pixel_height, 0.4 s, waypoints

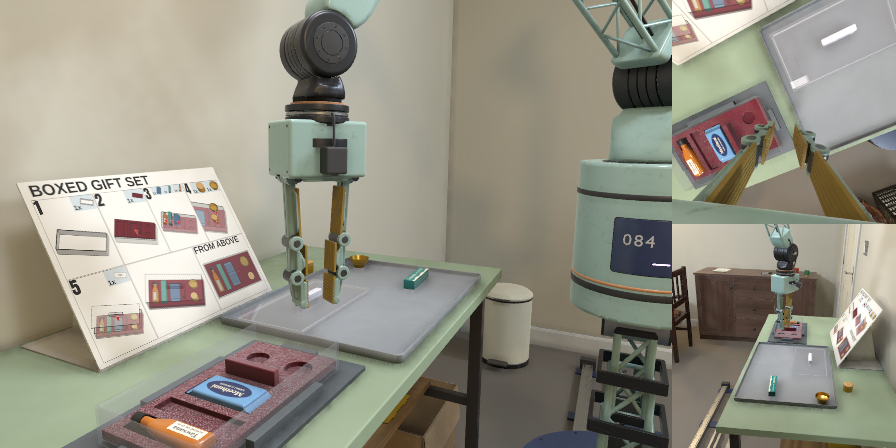R -31 218 709, -2 100 -2, 88 3 48, 38. Base. Camera 328, 0 17 99, 100 1 0

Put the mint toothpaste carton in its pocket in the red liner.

R362263110502538498500
